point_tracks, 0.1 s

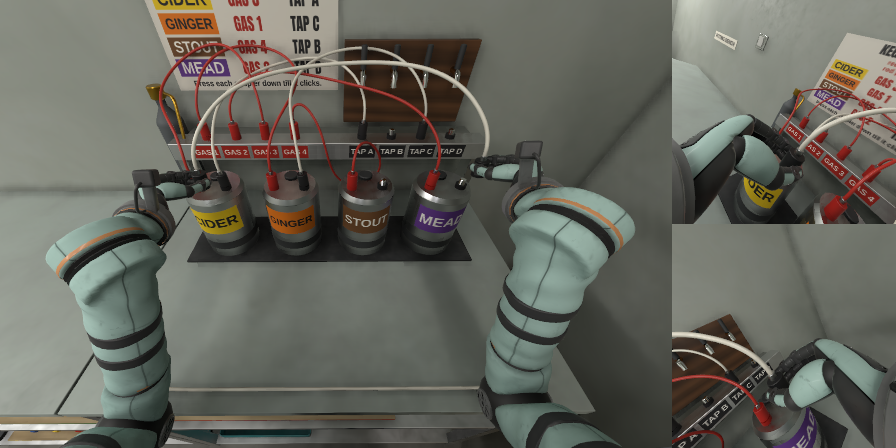R 248 -99 420, -40 -38 83, 91 -30 29, 17, tips 13 25 104, 19 54 106, 4 55 105. L -238 -75 425, 45 -40 80, 89 32 -33, 18, tips 13 -22 104, 18 -52 106, 4 -53 105. Base. Head 0 32. Camera 537, 0 -72 -70
0: (564.0, 181.9, 0.320)
1: (473.2, 167.0, 0.414)
2: (489.3, 161.9, 0.425)
3: (0.013, 0.025, 0.104)
4: (0.019, 0.054, 0.106)
5: (0.004, 0.055, 0.105)
10: (115.1, 202.4, 0.329)
11: (204.0, 182.1, 0.418)
12: (188.5, 176.3, 0.431)
13: (0.013, -0.022, 0.104)
14: (0.018, -0.052, 0.106)
15: (0.004, -0.053, 0.105)
base: (0.000, 0.000, 0.000)
head: (-0.001, 0.557)

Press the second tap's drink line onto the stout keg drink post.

0: (553.7, 183.4, 0.319)
1: (469.5, 166.0, 0.416)
2: (479.3, 163.0, 0.422)
3: (0.015, 0.040, 0.100)
4: (0.018, 0.043, 0.102)
5: (0.004, 0.050, 0.103)
10: (117.5, 201.8, 0.328)
11: (202.7, 180.3, 0.421)
12: (193.5, 176.9, 0.428)
13: (0.014, -0.033, 0.101)
14: (0.018, -0.044, 0.103)
15: (0.004, -0.051, 0.105)
head: (-0.002, 0.558)
